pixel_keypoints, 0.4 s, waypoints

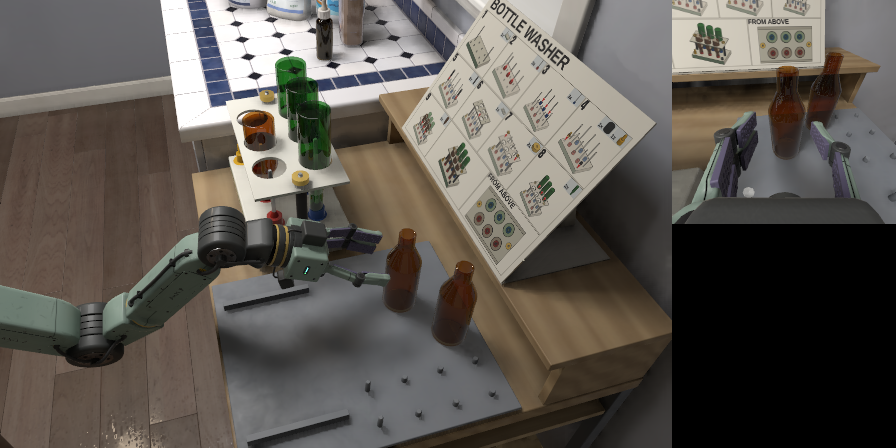R 60 58 888, 92 16 36, 16 70 -70, 68. Base. Camera 1582, 1 -71 -70

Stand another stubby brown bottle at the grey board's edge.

R509549522569534520582594521 B500500500
